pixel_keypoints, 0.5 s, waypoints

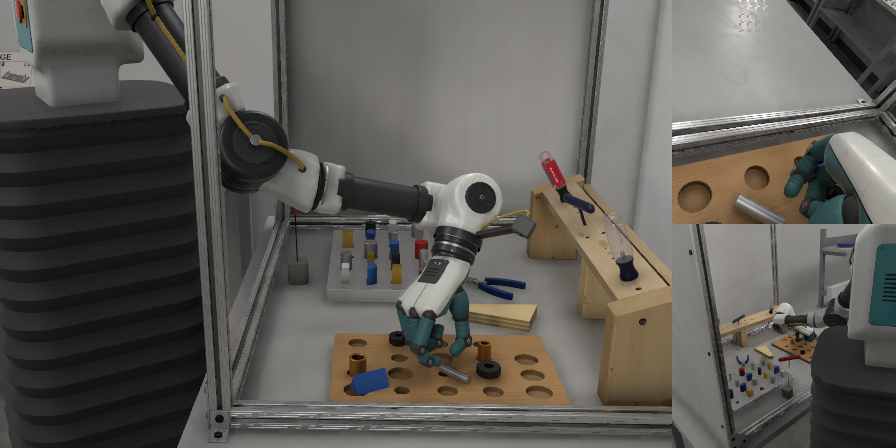R 144 183 1030, 14 98 17, -74 22 -63, 13, tips 17 27 107, 18 67 108, 6 44 74, -10 40 66, -21 39 59. Base. Camera 1315, -1 -95 -32

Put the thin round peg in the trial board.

R596597506617718507598732505t500501499i500500500m500500500r500500500l500500500 B500500500
